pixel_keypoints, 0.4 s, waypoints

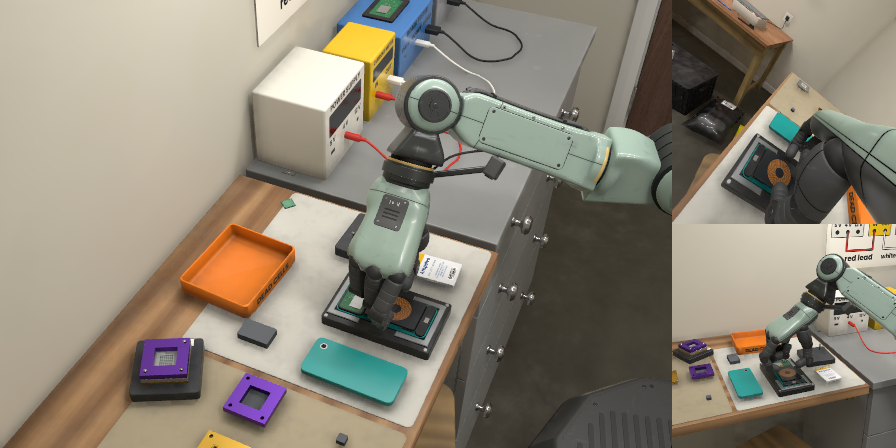R 76 104 1078, 0 74 67, -44 61 -66, 24, tips 21 26 130, 22 87 132, 8 53 86, -14 48 77. Base. Camera 835, 0 -74 -68

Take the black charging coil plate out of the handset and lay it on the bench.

R561523503564603505549641501t501496500i500503500m500500504r500500503 B500500500
